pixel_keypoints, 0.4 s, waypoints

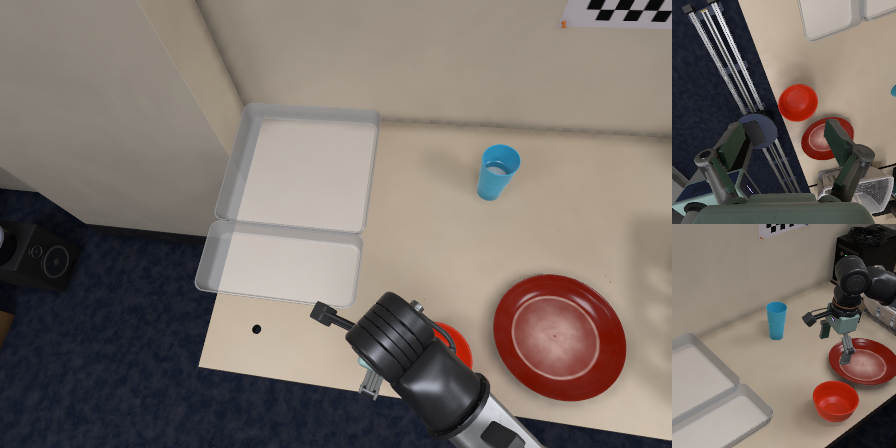R 74 194 693, 8 34 94, 41 -87 28, 96. Base. Camera 1069, -11 -41 -91

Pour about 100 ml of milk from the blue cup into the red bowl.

R549679500 B500394500
